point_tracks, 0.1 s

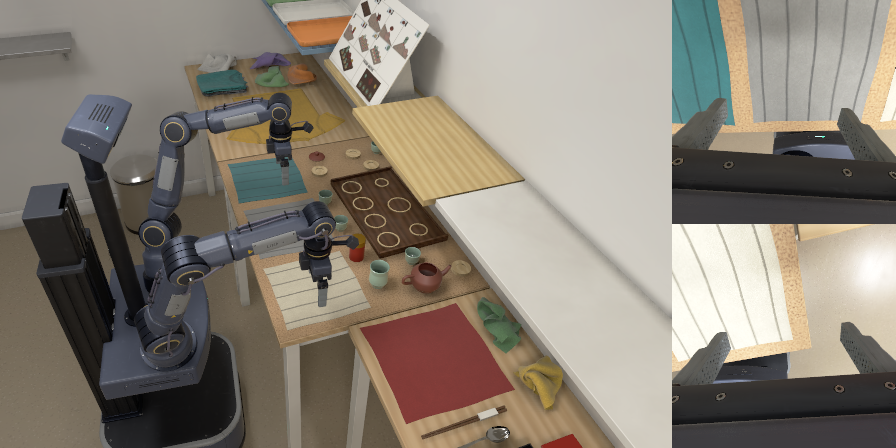R -49 159 1406, -3 76 65, 23 64 -73, 110. L -171 -171 1720, -4 76 65, 23 64 -73, 110. Base. Camera 1993, 3 -76 -65
0: (316.9, 250.9, 1.328)
1: (311.3, 266.7, 1.454)
2: (321.7, 302.8, 1.359)
10: (280.1, 137.0, 1.642)
11: (284.6, 181.4, 1.672)
12: (278.0, 158.2, 1.767)
base: (0.000, 0.000, 0.000)

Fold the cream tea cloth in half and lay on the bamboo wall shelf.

0: (317.0, 251.0, 1.328)
1: (311.4, 266.8, 1.454)
2: (321.8, 302.9, 1.359)
10: (280.1, 137.1, 1.641)
11: (284.7, 181.4, 1.672)
12: (278.2, 158.2, 1.767)
base: (0.004, 0.024, -0.123)
